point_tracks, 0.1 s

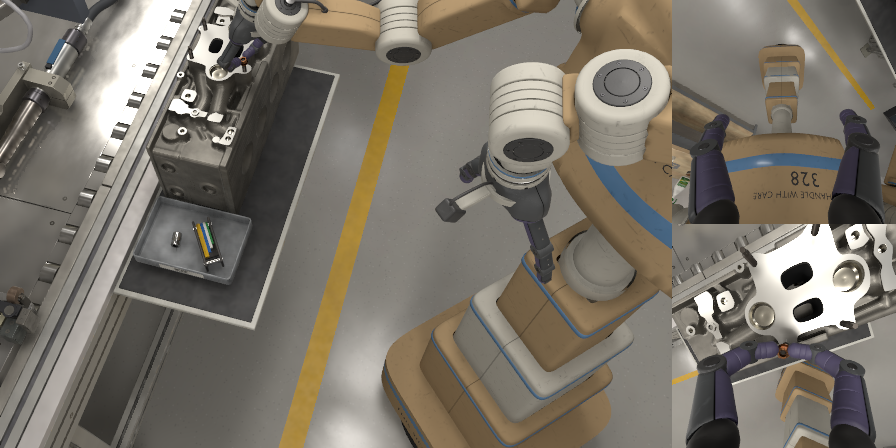R -177 -302 1293, -28 38 88, 63 -62 47, 9, tips 0 -14 130, 0 12 130. L 194 -2 797, 14 38 91, -50 -77 39, 126, tips 0 75 146, 0 -74 147. Camera 2117, 2 -47 -88
0: (251.4, 19.4, 1.187)
1: (234.8, 64.6, 1.286)
2: (245.6, 56.7, 1.299)
3: (0.000, -0.014, 0.130)
4: (0.000, 0.012, 0.130)
10: (514.1, 175.0, 0.687)
11: (467.0, 174.1, 0.826)
12: (543.2, 272.0, 0.768)
13: (0.000, 0.075, 0.146)
14: (0.000, -0.074, 0.147)

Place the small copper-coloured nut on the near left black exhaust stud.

0: (246.3, 18.0, 1.187)
1: (235.5, 62.2, 1.291)
2: (245.8, 60.4, 1.297)
3: (0.000, -0.008, 0.127)
4: (0.000, 0.001, 0.124)
10: (513.8, 174.5, 0.688)
11: (466.9, 173.6, 0.826)
12: (542.9, 271.4, 0.769)
